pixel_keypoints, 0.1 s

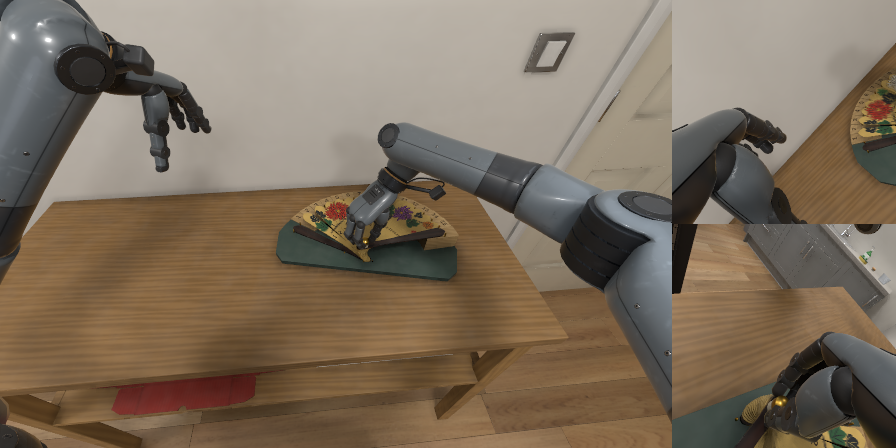R 71 35 678, 0 68 73, -87 35 -33, 13, tips 19 34 125, 25 63 124, 6 63 125, -13 40 67. L -248 -131 473, 0 70 71, -14 70 -70, 96, tips 17 13 122, 29 -106 123, 6 -107 125, -18 -107 121. Base. Head 8 45. Camera 591, 0 -70 -71

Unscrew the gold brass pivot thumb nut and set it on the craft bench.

R534464501533519499526525504t500504499i500498499m500498499r500500499 L312257500 B500500500
